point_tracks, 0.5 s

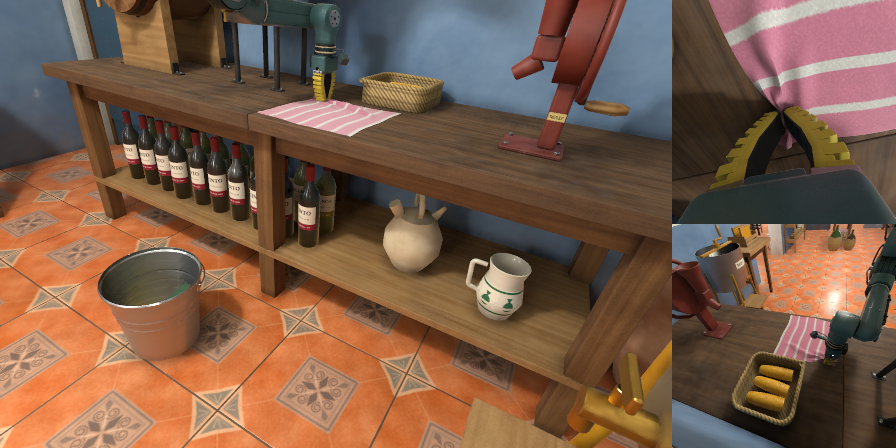R -41 -402 1196, -6 86 51, -52 41 -75, 1. Base. Camera 980, 7 -85 -51
0: (324.0, 58.6, 1.135)
1: (324.2, 98.3, 1.204)
2: (320.7, 99.3, 1.188)
base: (0.000, 0.000, 0.000)

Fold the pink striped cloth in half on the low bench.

0: (323.8, 59.1, 1.135)
1: (324.0, 98.7, 1.204)
2: (320.4, 99.8, 1.189)
